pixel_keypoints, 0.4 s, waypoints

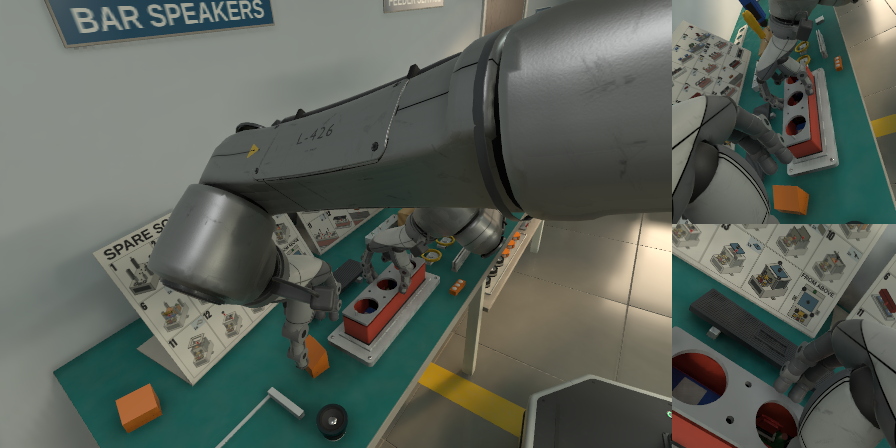R 107 123 753, 5 87 50, -77 -28 57, 56, tips 13 14 134, 25 86 136, 7 86 136, -11 45 62. L -25 143 463, 11 86 49, -30 50 -81, 66, tips 12 -10 134, 26 -92 135, 7 -92 135, -11 -44 71. Base. Camera 565, -11 -87 -49

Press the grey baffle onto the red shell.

R551514501561594507537578496t501506500i500496500m500497500r500500500 L465550501466703496491625504t500500500i500500500m500500500r500500500 B500500500
